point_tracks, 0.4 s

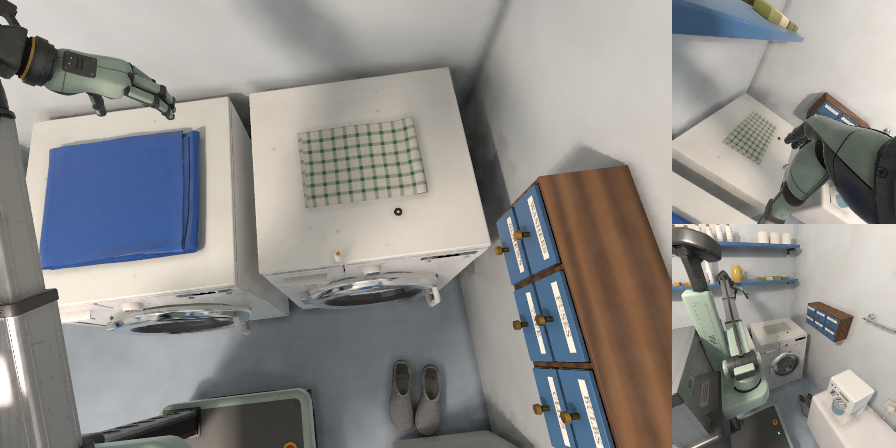R -338 -199 695, 6 31 95, 99 -13 -2, 96, tips 15 -12 123, 21 106 124, 4 106 125, -13 107 122. Camera 1034, -6 -31 -95
0: (89.1, 54.9, 0.581)
1: (99.9, 109.2, 0.696)
2: (167.6, 100.1, 0.693)
3: (0.015, -0.012, 0.123)
4: (0.021, 0.106, 0.124)
5: (0.004, 0.106, 0.125)
6: (-0.013, 0.107, 0.122)

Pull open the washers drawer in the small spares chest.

0: (89.3, 55.3, 0.581)
1: (103.4, 109.1, 0.696)
2: (164.5, 100.9, 0.694)
4: (0.017, 0.106, 0.124)
5: (0.004, 0.062, 0.110)
6: (-0.013, 0.065, 0.116)
